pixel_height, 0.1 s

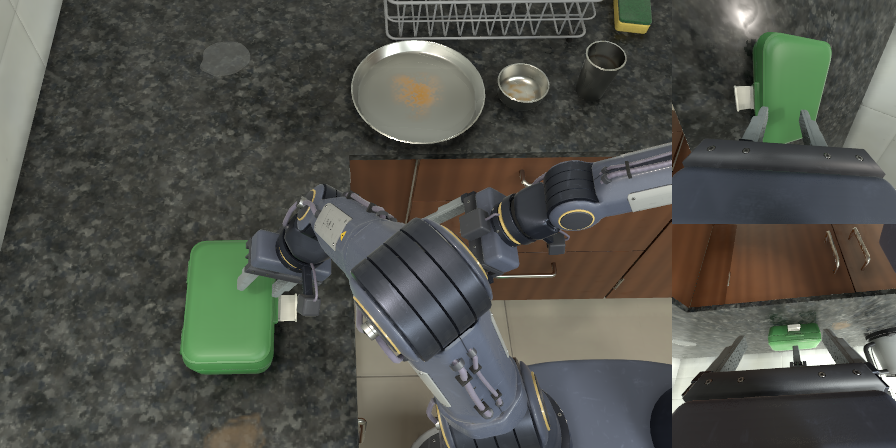R 148 904 454, -67 74 -1, 1 0 -100, 110. L -112 939 423, -48 88 -1, -88 -48 -1, 45. Camera 1055, 0 87 49, 100 0 0

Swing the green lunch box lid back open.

R467241169500500500500 L270286111500500513500
